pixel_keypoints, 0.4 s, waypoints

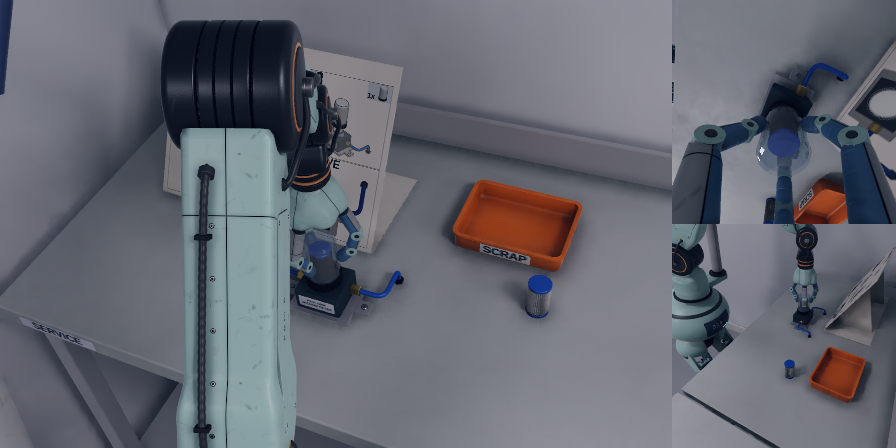R -22 44 1118, 9 70 70, 52 -64 57, 44, tips 0 -30 146, 25 16 147, -25 15 146. Base. Camera 917, -10 -70 -70

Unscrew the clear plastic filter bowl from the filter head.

R475453497480561499488525496t500526488i468480480m530481481 B499500500
